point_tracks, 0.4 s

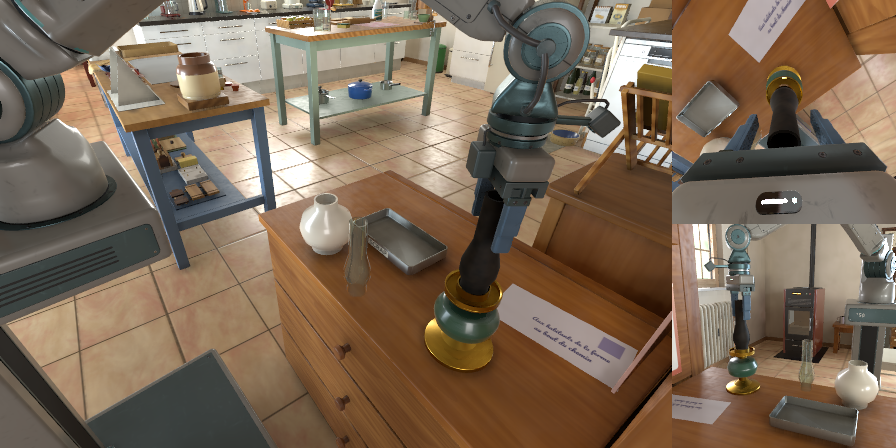R 209 0 487, 1 82 57, -2 57 -82, 75. Camera 533, -1 -82 -57
0: (513.7, 138.7, 0.418)
1: (478.4, 204.7, 0.526)
2: (502.1, 245.0, 0.448)

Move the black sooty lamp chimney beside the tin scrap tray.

0: (513.7, 138.8, 0.418)
1: (479.8, 207.0, 0.521)
2: (500.4, 242.1, 0.453)
